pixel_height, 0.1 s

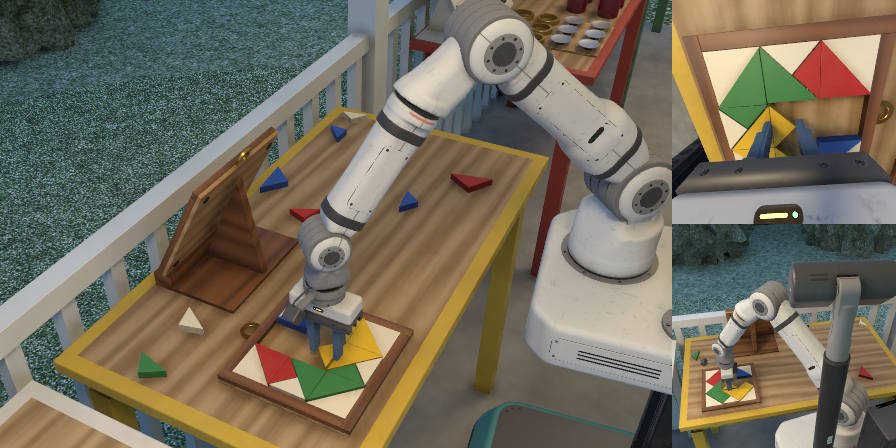R -23 921 887, 0 100 0, -88 0 47, 33. Base. Camera 960, 0 60 80, 100 1 0

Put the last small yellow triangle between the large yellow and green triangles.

R326347039500500499516 B500500500
